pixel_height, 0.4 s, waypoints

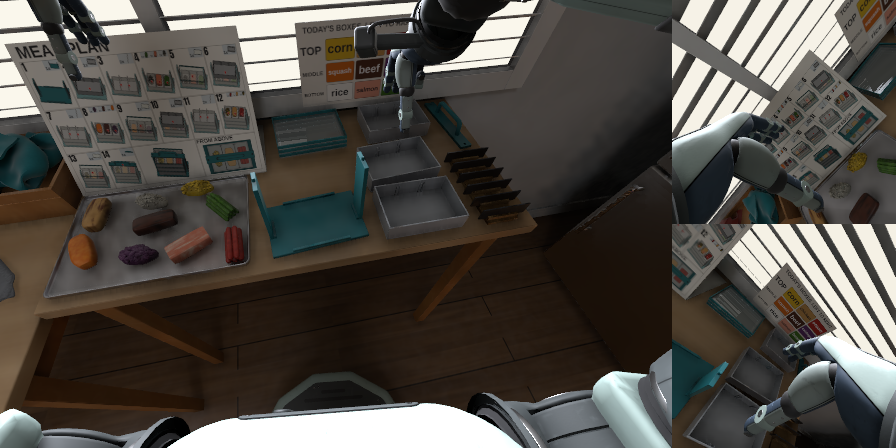R 90 237 375, 0 100 0, -7 0 100, 81, tips 13 -11 103, 20 89 104, 5 89 105, -9 34 56. L -330 177 397, 0 100 0, 16 -1 -99, 81, tips 13 10 103, 18 -89 104, 3 -89 105, -11 -90 102. Base. Head -4 55. Camera 502, 0 82 57, 100 0 0

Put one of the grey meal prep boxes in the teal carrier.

R396103265500500500500t500500500i500500500m500500500r500500500 L085054323499501500500 B469571383
